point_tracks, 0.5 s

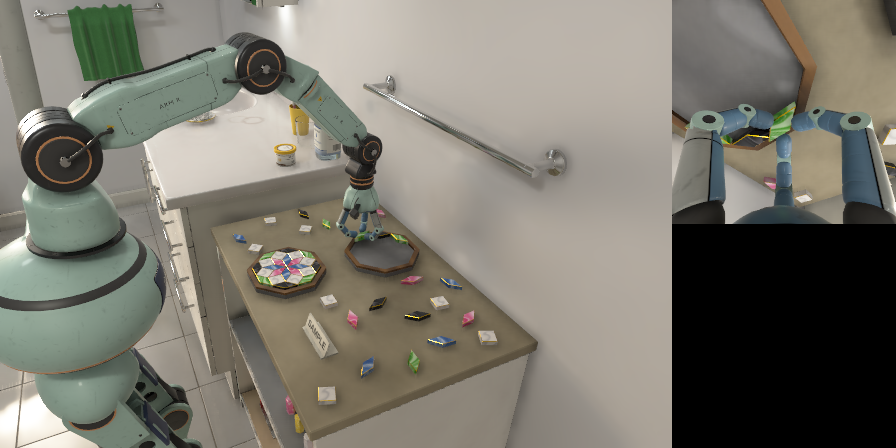R 66 32 1329, 1 87 50, -72 -34 60, 21, tips 0 -21 133, 15 9 132, -15 9 132. Base. Camera 732, -1 -86 -51
0: (360.6, 194.4, 1.269)
1: (366.0, 237.7, 1.316)
2: (354.3, 232.2, 1.341)
3: (0.000, -0.021, 0.133)
4: (0.015, 0.009, 0.132)
5: (-0.015, 0.009, 0.132)
base: (0.000, 0.000, 0.000)

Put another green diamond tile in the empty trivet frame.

0: (361.2, 197.7, 1.275)
1: (364.4, 239.6, 1.327)
2: (356.9, 236.2, 1.343)
3: (0.000, -0.015, 0.129)
4: (0.012, 0.003, 0.129)
5: (-0.013, 0.003, 0.129)
